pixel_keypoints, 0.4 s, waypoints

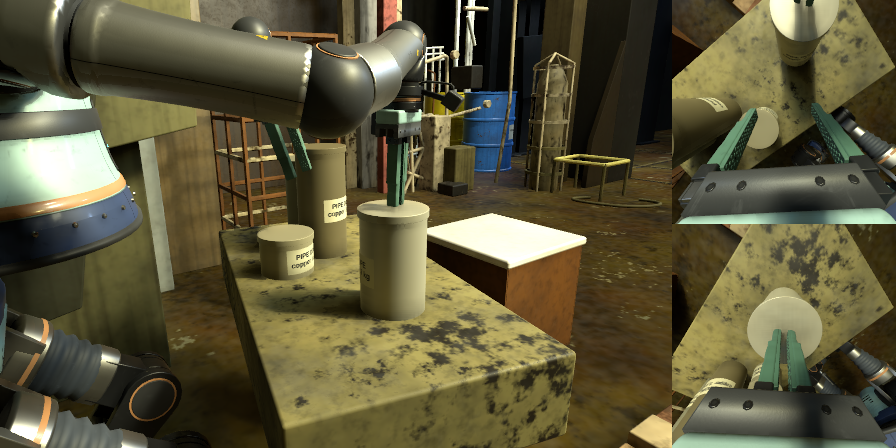R 96 -42 735, -1 96 28, -55 23 -80, 8. L -67 -98 808, 33 93 19, -23 27 -94, 80. Camera 357, -3 -96 -28

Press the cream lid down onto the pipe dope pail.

R562355504561466499555470508 L436317501451422501468409501
